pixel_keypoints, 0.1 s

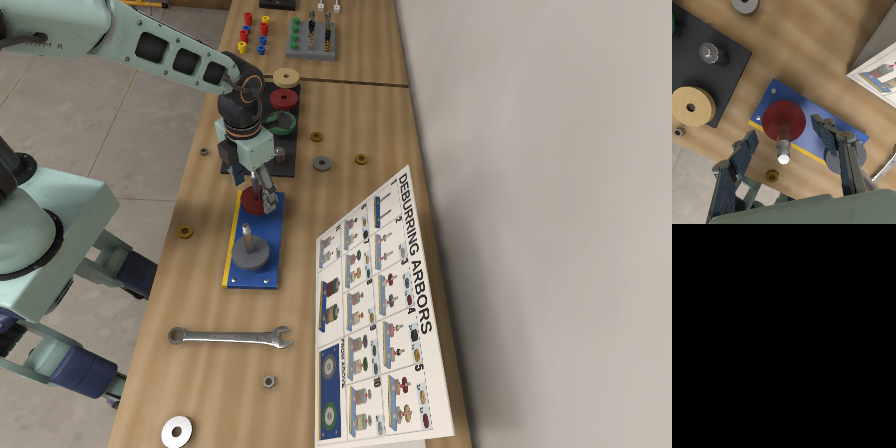R -179 -71 834, -8 55 83, 72 61 -33, 92. Base. Camera 758, 9 -55 -83

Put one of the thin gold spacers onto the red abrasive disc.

R393389474388435468411467481
